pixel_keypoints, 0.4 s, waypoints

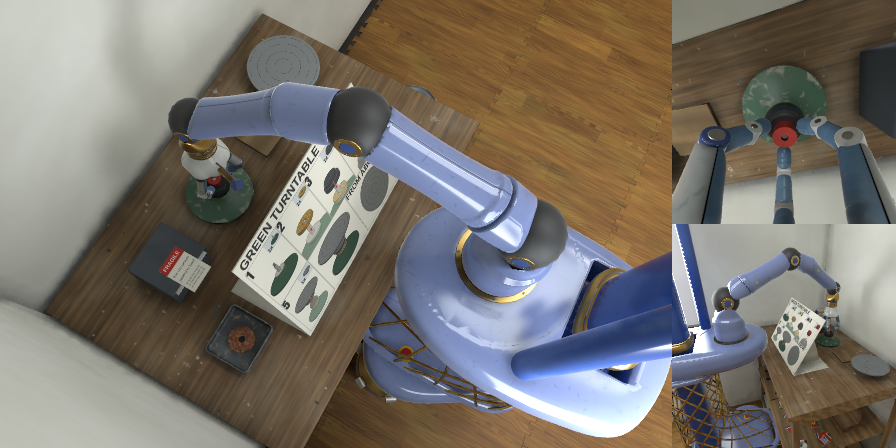R -255 -97 1225, -4 31 95, -96 26 -13, 35, tips 0 -25 146, 22 13 146, -22 13 147. Base. Camera 1231, 4 -31 -95

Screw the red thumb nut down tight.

R368393499385412504371447495t500500500i499500500m500500500
